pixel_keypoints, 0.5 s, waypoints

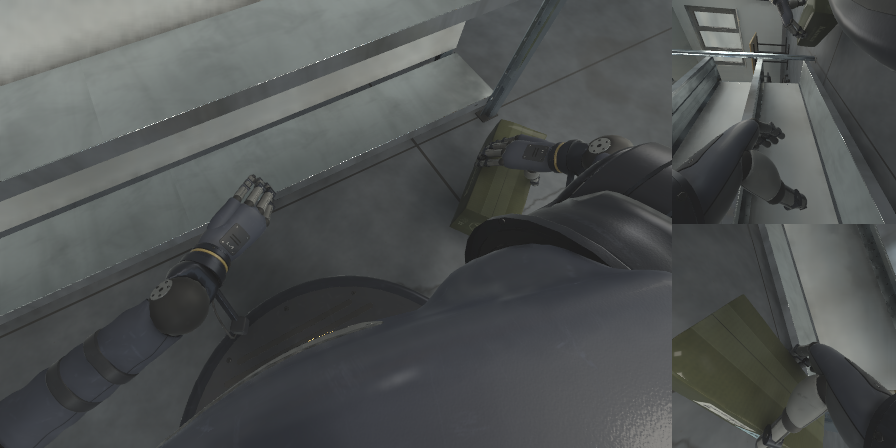R 401 -124 789, 15 11 98, -90 -40 18, 96, tips 16 -22 119, 22 111 122, 5 107 125, -12 107 122, -28 101 104. L -169 -25 607, -30 -41 86, -81 58 -1, 88, tips 15 4 125, 21 -98 125, 4 -98 125, -12 -99 122, -28 -98 106. Head -28 66. Camera 842, 0 -41 -91

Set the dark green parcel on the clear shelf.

R671370491672414489640386490t494527505i499468507m500482501r500488502l500501500 L412523499382505500432452499t500500500i500500500m500500500r500499500l500499499
